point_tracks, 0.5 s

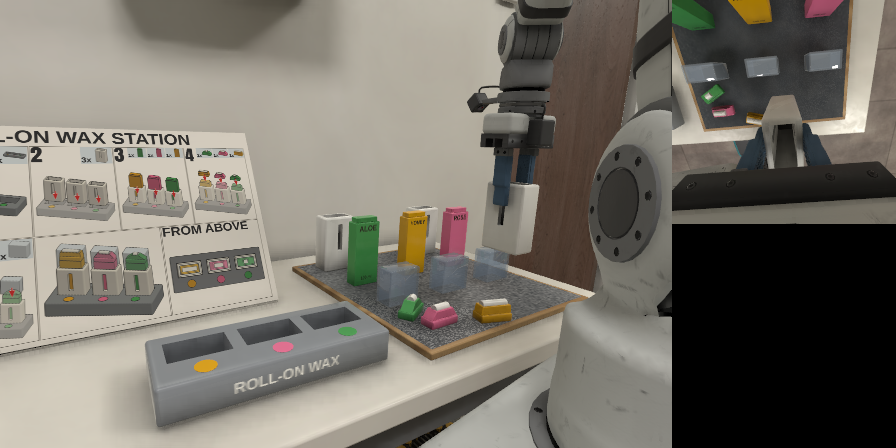R 269 -42 615, -2 98 21, 85 -9 52, 40. Camera 261, 3 -98 -21
0: (519.8, 114.4, 0.590)
1: (497.9, 196.6, 0.600)
2: (522.2, 194.4, 0.631)

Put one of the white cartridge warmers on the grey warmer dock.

0: (471.3, 105.4, 0.543)
1: (460.3, 194.1, 0.561)
2: (465.7, 192.8, 0.576)
